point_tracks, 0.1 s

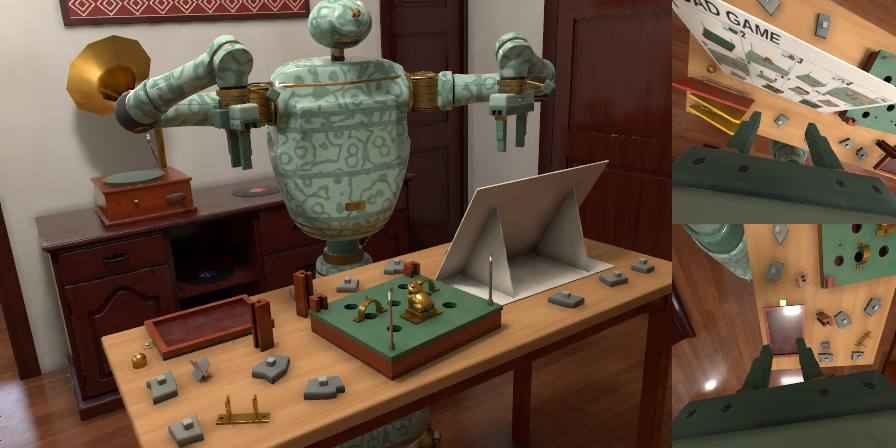R -199 -129 1192, 6 96 29, 62 19 -76, 34. L 418 -190 1358, 6 96 29, -78 23 -58, 62. Base. Camera 555, -6 -96 -29
0: (234.0, 103.4, 1.158)
1: (234.0, 160.3, 1.212)
2: (246.7, 163.0, 1.172)
10: (511.3, 91.9, 1.323)
11: (499.4, 145.8, 1.334)
12: (520.2, 140.8, 1.381)
base: (0.000, 0.000, 0.000)

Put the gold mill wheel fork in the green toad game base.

0: (233.4, 103.6, 1.157)
1: (233.6, 160.5, 1.212)
2: (246.2, 163.2, 1.171)
10: (510.9, 91.8, 1.323)
11: (499.0, 145.7, 1.334)
12: (519.9, 140.7, 1.381)
base: (-0.003, -0.025, 0.057)
